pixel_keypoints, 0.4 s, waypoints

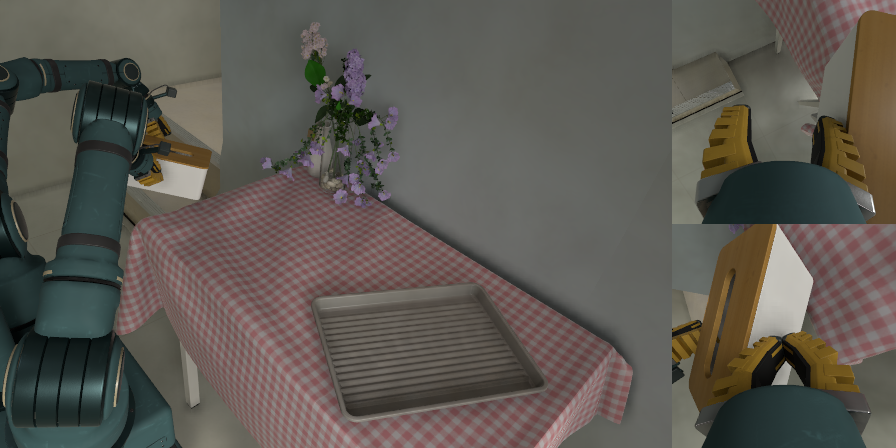R -447 -125 1225, 19 28 94, 29 90 -33, 0. L -481 -238 1385, 33 75 57, 18 54 -82, 63. Camera 779, 11 -81 -57

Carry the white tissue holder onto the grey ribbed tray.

R317418463344435468347451466 L323334458349401457350380464
